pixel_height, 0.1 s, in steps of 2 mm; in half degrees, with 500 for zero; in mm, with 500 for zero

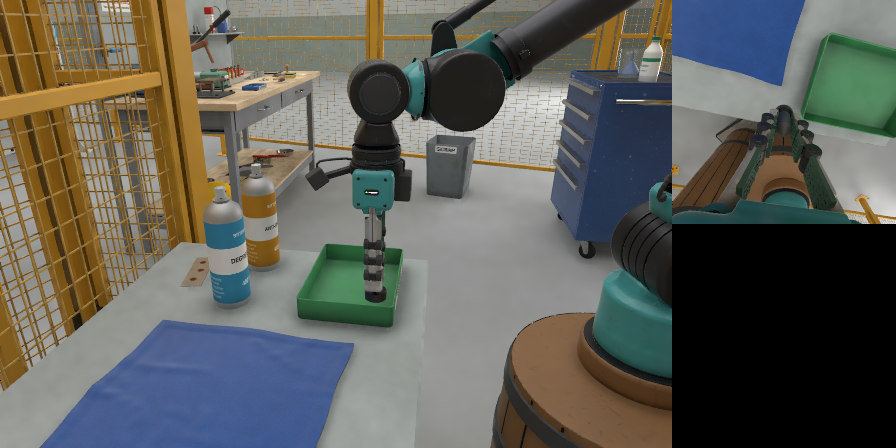R 50 331 612, 0 100 -1, 20 1 98, 19. Camera 1252, -1 38 92, 100 2 0

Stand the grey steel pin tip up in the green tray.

R375259461501500500490
